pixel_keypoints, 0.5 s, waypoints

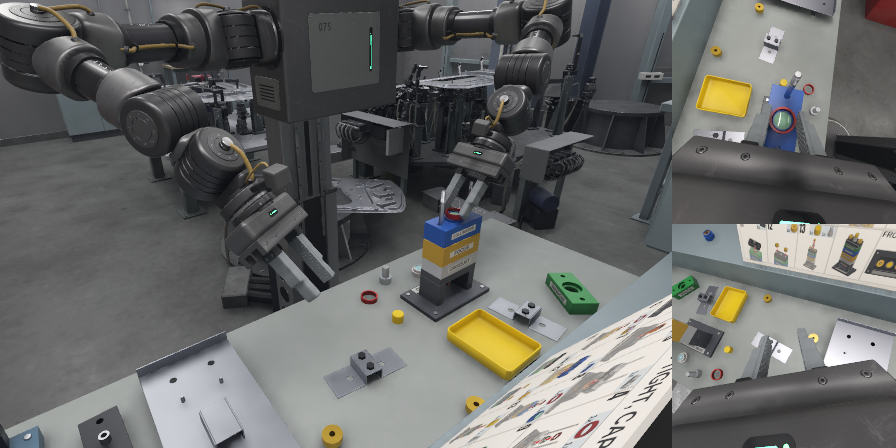R -26 77 541, 66 74 7, -38 42 -82, 37. L 228 -31 771, -48 87 3, -58 -35 73, 35. Base. Camera 528, -2 -89 -45

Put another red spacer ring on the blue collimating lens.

R420485500 L648395502603469509632487494
